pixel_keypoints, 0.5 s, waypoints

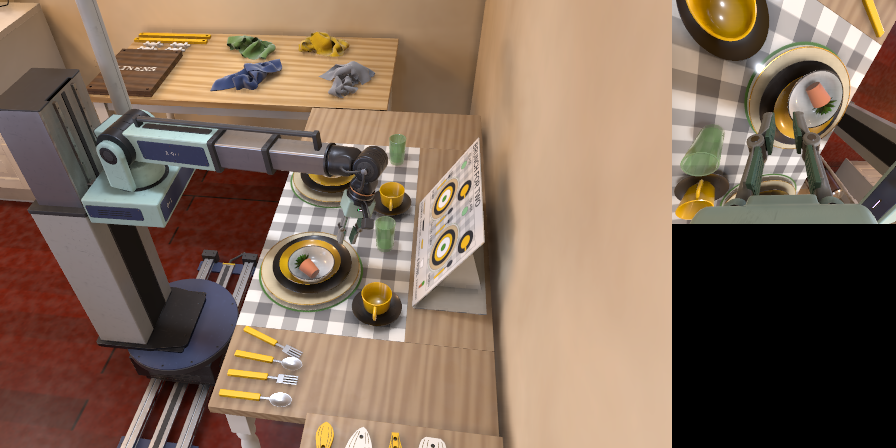R 29 33 1454, -23 77 60, -94 -3 -33, 22. Camera 1181, -4 -73 -68

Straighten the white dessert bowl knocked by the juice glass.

R515489560503542551490540546
